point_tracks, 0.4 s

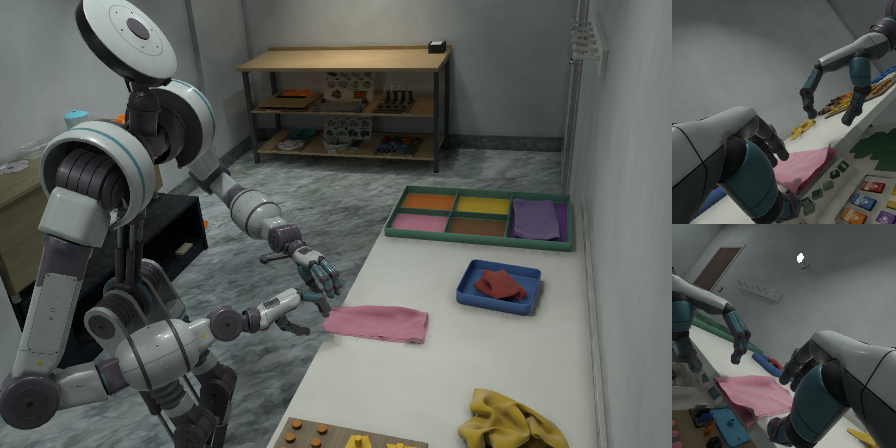R -61 256 1628, 68 49 55, 63 -78 -8, 51, tips 22 23 153, 30 94 154, 6 94 155. L -27 206 1781, 46 87 -14, -41 36 84, 51, tips 22 -22 153, 30 -94 155, 6 -94 154. Base. Camera 1024, -7 -89 -45
0: (279.4, 300.1, 1.562)
1: (303.9, 329.1, 1.631)
2: (320.3, 308.8, 1.625)
3: (0.022, 0.023, 0.153)
4: (0.030, 0.094, 0.154)
5: (0.006, 0.094, 0.155)
10: (306.9, 257.2, 1.799)
11: (320.8, 296.6, 1.811)
12: (330.6, 290.3, 1.751)
13: (0.022, -0.022, 0.153)
14: (0.030, -0.094, 0.155)
15: (0.006, -0.094, 0.154)
base: (0.000, 0.000, 0.000)

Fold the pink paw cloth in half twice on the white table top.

0: (274.4, 302.3, 1.589)
1: (299.9, 331.1, 1.654)
2: (316.3, 311.6, 1.645)
3: (0.022, 0.022, 0.153)
5: (0.006, 0.093, 0.155)
10: (307.0, 257.3, 1.798)
11: (321.0, 296.7, 1.811)
12: (330.8, 290.4, 1.752)
13: (0.021, -0.022, 0.153)
